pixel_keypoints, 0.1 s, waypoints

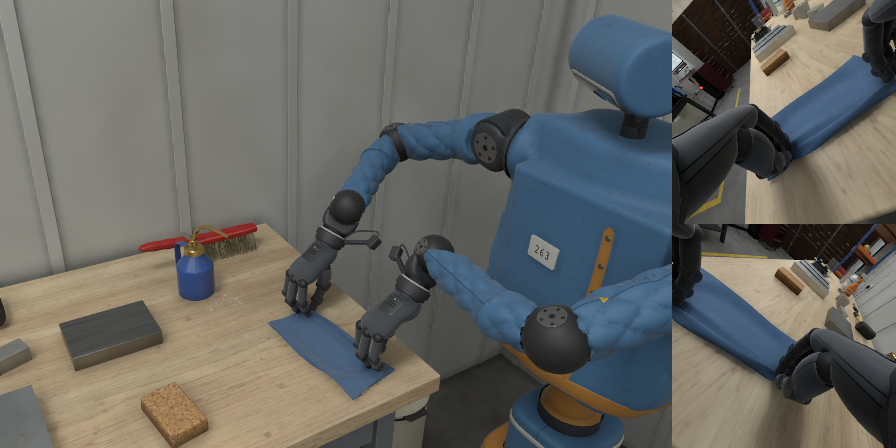R -52 172 1256, -3 89 45, -77 26 -58, 0, tips 18 44 120, 25 58 123, 6 60 122, -14 58 121. L 69 243 1127, -7 88 48, 78 -25 57, 0, tips 16 -45 121, 24 -56 124, 6 -57 123, -13 -54 121. Camera 742, 3 -89 -45

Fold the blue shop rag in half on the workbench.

R475550502478622502470627502t501508497i499494498m500498500r500498500 L544614499542689500531697498t501509502i501497500m500496501r499493500
